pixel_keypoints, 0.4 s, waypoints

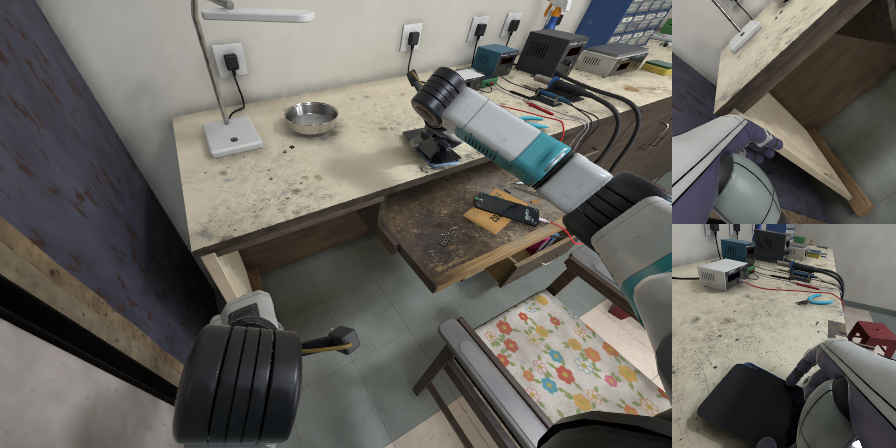R 238 -209 690, -19 29 94, 93 -26 27, 33, tips 16 10 114, 16 84 114, 7 32 70, -8 28 65, -17 31 56. L -97 172 400, 0 70 72, 44 64 -63, 93, tips 15 10 122, 21 -103 119, 4 -105 123, -13 -106 119, -28 -101 98. Camera 1266, 0 -70 -72

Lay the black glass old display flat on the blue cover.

R622320486583373486602368490t500499502i500501502m500500500r500500499l501500500
